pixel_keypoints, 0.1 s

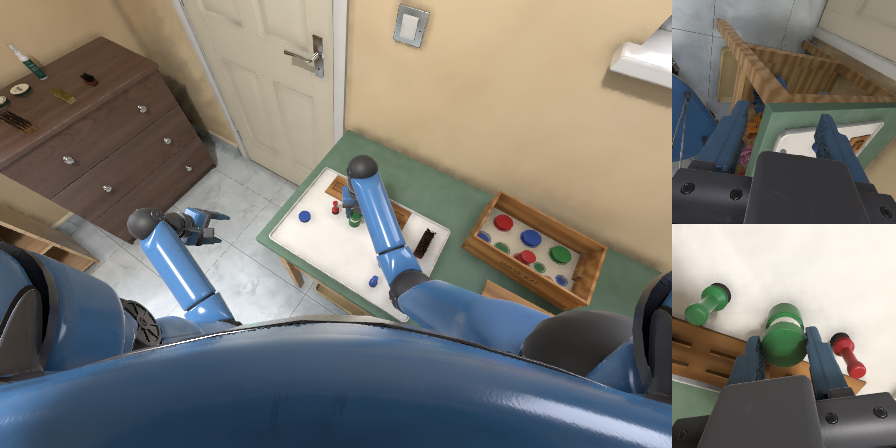R 66 -36 857, 0 46 89, -100 2 -1, 41. L -360 14 802, 30 6 95, 36 -93 -6, 66. Base. Camera 817, 0 -46 -89

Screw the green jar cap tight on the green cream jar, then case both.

R522456514526485512511485512 L351502500 B500500500
